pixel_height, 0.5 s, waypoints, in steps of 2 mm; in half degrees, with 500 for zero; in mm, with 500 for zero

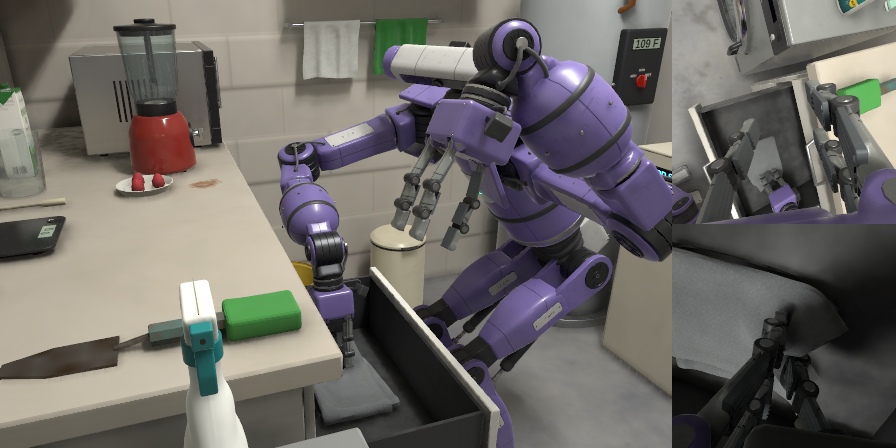R -16 716 980, 7 98 -20, -30 21 93, 7. L 123 280 670, -39 88 -26, -86 -45 -24, 56. Camera 1327, -1 38 93, 100 2 0

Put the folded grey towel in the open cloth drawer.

R331351309500500500549 L431227524
